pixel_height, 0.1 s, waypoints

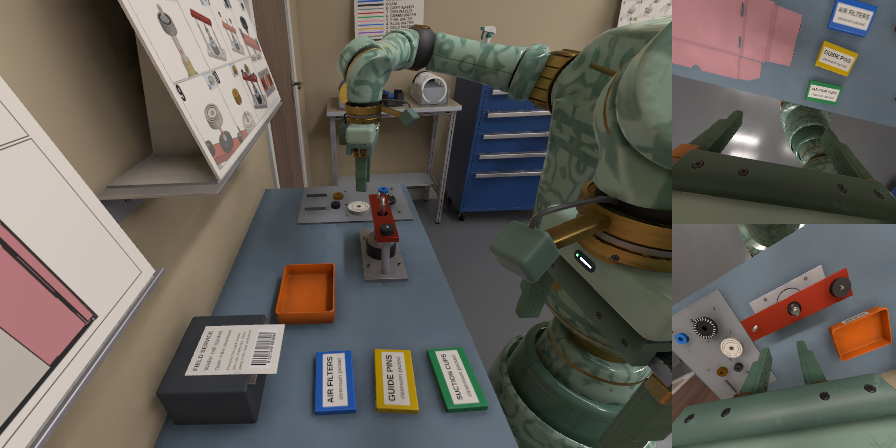R 43 271 600, -1 100 0, -22 0 -97, 36. L 183 247 168, 0 100 0, -1 0 100, 110. Base. Camera 434, -2 53 85, 100 4 0

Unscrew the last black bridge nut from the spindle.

R366181170499534500500 L564358187 B500500500
